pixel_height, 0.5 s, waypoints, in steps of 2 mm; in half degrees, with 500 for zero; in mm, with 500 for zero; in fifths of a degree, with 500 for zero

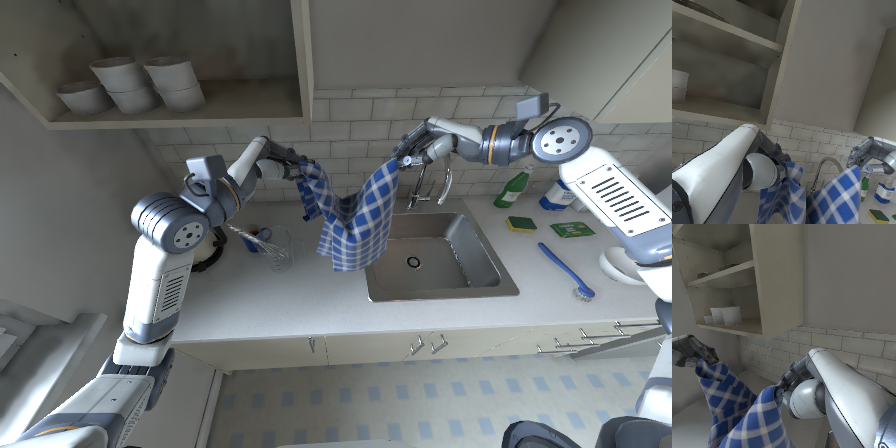R 122 245 376, -74 67 0, -28 -30 91, 0, tips 15 48 121, 18 59 125, 4 45 122, -12 48 122, -27 50 110. L -55 237 346, 80 46 39, 21 40 -89, 0, tips 14 -46 124, 22 -51 126, 3 -48 126, -13 -47 122, -28 -49 109. Head -3 48. Camera 1661, 0 75 66, 100 0 0

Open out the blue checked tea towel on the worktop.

R398161708t506531480i502476489m501494497l500500500 L305167712t508458475i496527486m503512493r500499500
